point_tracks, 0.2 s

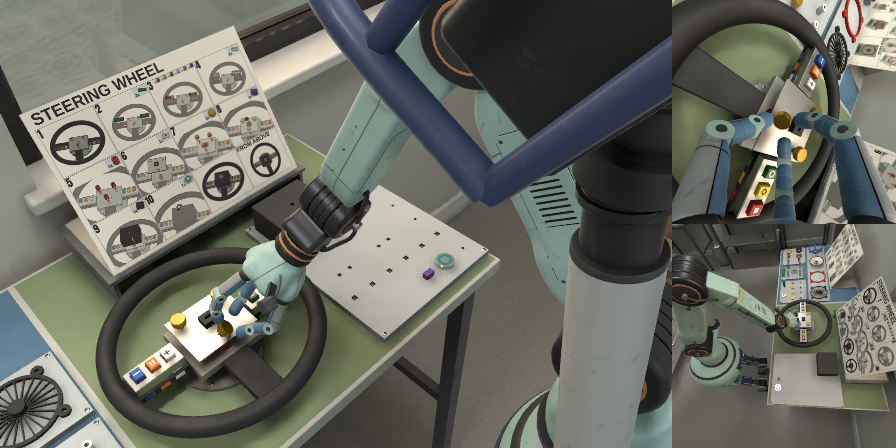R -155 141 924, -61 68 41, -66 -72 22, 29, tips 0 -23 147, 19 11 147, -20 12 147. Base. Camera 823, -5 -73 -68
0: (278.1, 264.9, 0.875)
1: (242.8, 328.8, 0.919)
2: (222.6, 304.1, 0.929)
3: (0.000, -0.023, 0.147)
4: (0.019, 0.011, 0.147)
5: (-0.020, 0.012, 0.147)
base: (0.000, 0.000, 0.000)

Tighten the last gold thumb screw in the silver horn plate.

0: (276.8, 267.1, 0.878)
1: (241.6, 330.7, 0.922)
2: (221.5, 306.2, 0.932)
